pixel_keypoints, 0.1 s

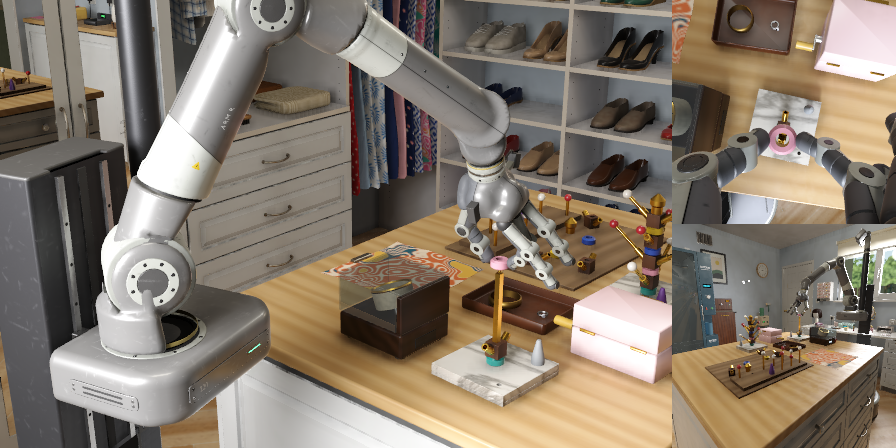R 279 53 1576, 22 77 60, 79 22 -57, 26, tips 0 -27 176, 30 108 169, 0 22 178, -30 108 169. Base. Camera 823, -2 -94 -34

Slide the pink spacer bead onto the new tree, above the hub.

R652470502653549499669556505t500504499i500500500m500495498r500499501 B500500500
